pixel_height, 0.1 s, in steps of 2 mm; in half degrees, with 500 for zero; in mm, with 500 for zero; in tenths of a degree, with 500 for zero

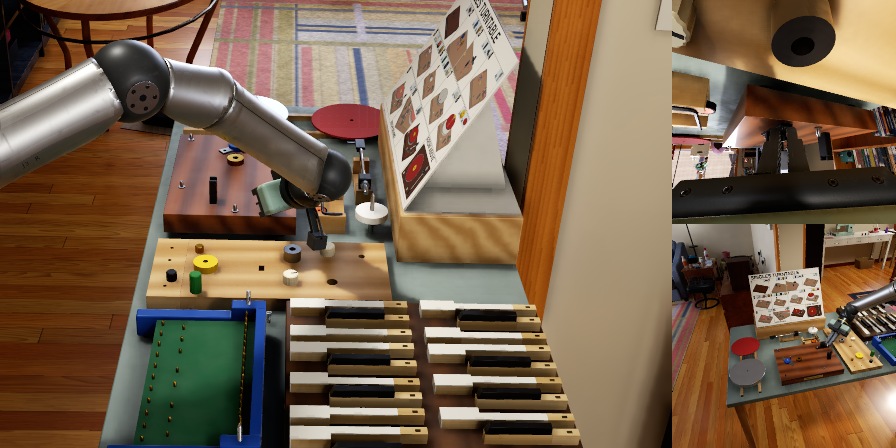R -71 844 1471, -40 62 68, -85 4 -53, 7. Base. Camera 1673, 2 51 86, 100 -5 0

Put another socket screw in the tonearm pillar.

R268203414500500500515 B500500500
